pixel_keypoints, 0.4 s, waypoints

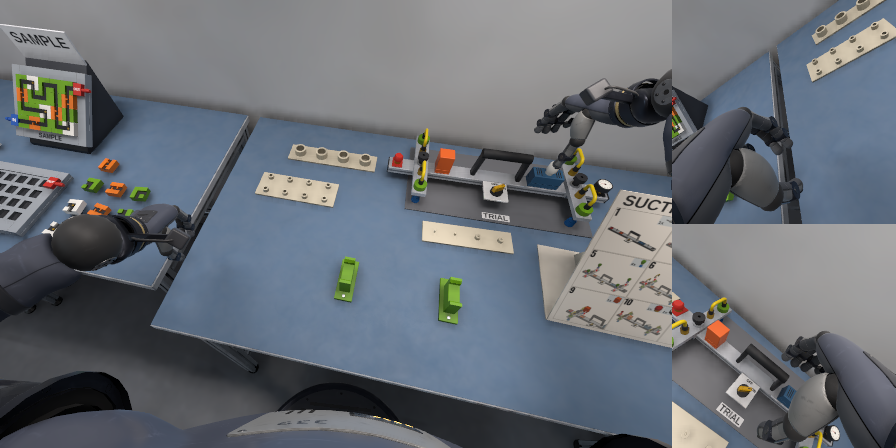R 421 -157 624, -9 53 85, 1 -85 53, 80, tips 15 -1 124, 21 94 126, 4 94 125, -13 95 122, -27 94 108. L -306 39 635, 1 53 85, 1 85 -53, 38, tips 15 -20 124, 24 -74 126, 6 -73 125, -10 -40 66, -21 -39 59. Base. Head 6 57. Camera 691, 0 -55 -84

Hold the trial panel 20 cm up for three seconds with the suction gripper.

R759301509720407511704357505t500500500i500500500m500500500r500500500l500502499 L317476501343549499351507504t500500500m500501500r500500500l500500500 B500500500 E500500
